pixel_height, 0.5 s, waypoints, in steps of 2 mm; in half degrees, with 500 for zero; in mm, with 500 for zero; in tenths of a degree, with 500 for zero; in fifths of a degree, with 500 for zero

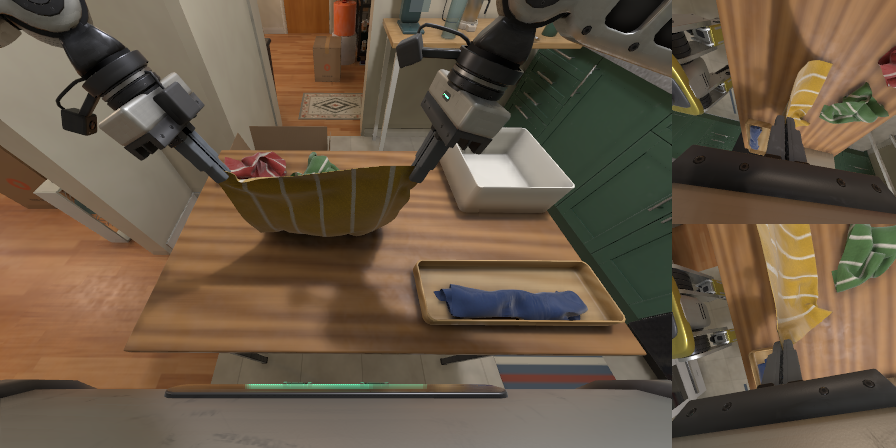R 127 235 268, -25 96 -8, -3 8 100, 2. L -181 235 268, 42 90 -8, 3 7 100, 2. Base. Head 0 54. Camera 1338, 0 81 58, 100 0 0

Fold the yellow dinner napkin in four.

R417198539499500500501 L219198539500500500501 B500500500 E503497
